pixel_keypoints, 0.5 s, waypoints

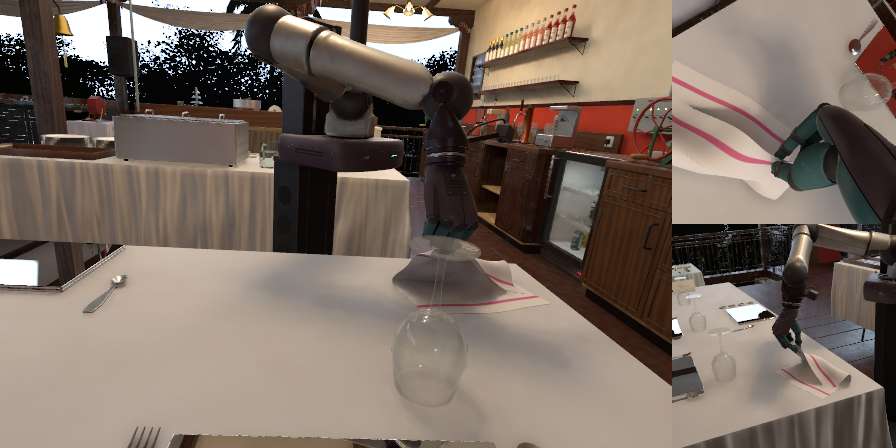R 173 42 627, -14 78 62, 17 63 -76, 0, tips 14 38 125, 16 52 126, 6 44 66, -10 41 59, -21 40 54. Camera 285, 6 -96 -27

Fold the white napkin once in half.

R647518411606574453612596453t501508498i501493497m500500500r500499500l500500500
